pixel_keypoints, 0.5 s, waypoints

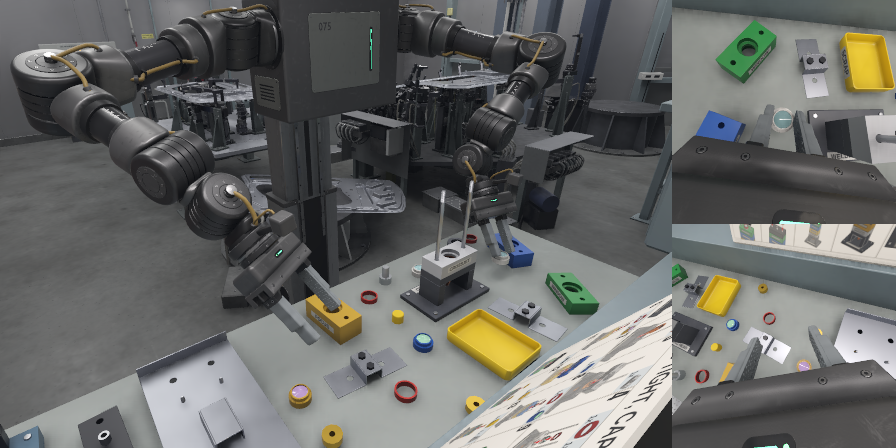R -21 131 566, 67 74 7, -38 42 -82, 66. L 364 56 884, 26 95 -16, -92 19 -34, 28. Base. Camera 528, -2 -89 -45

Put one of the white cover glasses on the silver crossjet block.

R426544500 L594405495600484497615480490
